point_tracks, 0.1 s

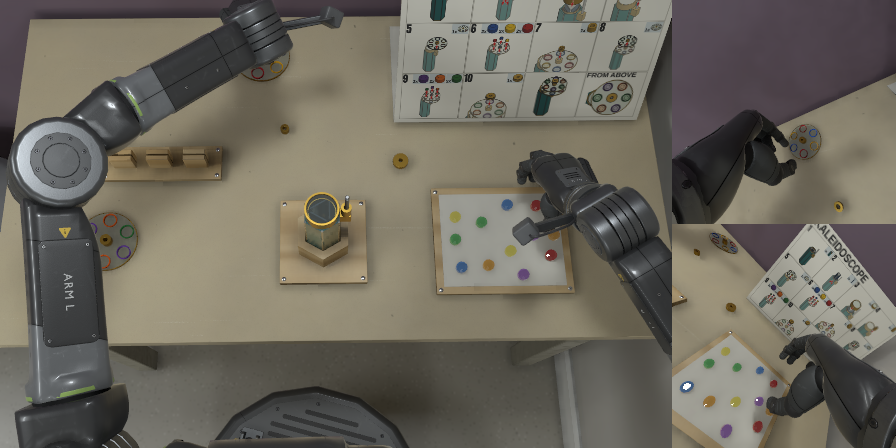R 298 -35 1037, 0 31 95, -19 -93 30, 62, tips 15 8 124, 24 85 125, 6 85 125, -10 40 66, -21 39 60. L -113 -280 1097, -2 31 95, 25 92 -30, 12, tips 16 -28 124, 15 -66 126, 6 -43 74, -10 -41 66, -22 -39 60. Base. Camera 1091, 1 -31 -95
0: (559.2, 169.2, 0.923)
1: (542.5, 225.5, 1.025)
2: (527.1, 174.6, 1.049)
3: (0.015, 0.008, 0.124)
4: (0.024, 0.085, 0.125)
5: (0.006, 0.085, 0.125)
6: (-0.010, 0.040, 0.066)
7: (-0.021, 0.039, 0.060)
10: (256.4, -1.1, 0.983)
11: (265.7, 54.3, 1.092)
12: (261.2, 37.4, 1.101)
13: (0.016, -0.028, 0.124)
14: (0.015, -0.066, 0.126)
15: (0.006, -0.043, 0.074)
16: (-0.010, -0.041, 0.066)
17: (-0.022, -0.039, 0.060)
base: (0.000, 0.000, 0.000)

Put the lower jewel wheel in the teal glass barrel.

0: (559.3, 169.2, 0.923)
1: (542.6, 225.5, 1.025)
2: (527.2, 174.7, 1.050)
6: (-0.010, 0.040, 0.065)
10: (251.4, -10.0, 1.017)
11: (261.2, 44.1, 1.127)
12: (256.1, 27.8, 1.136)
13: (0.015, -0.028, 0.124)
14: (0.015, -0.065, 0.126)
17: (-0.022, -0.039, 0.059)
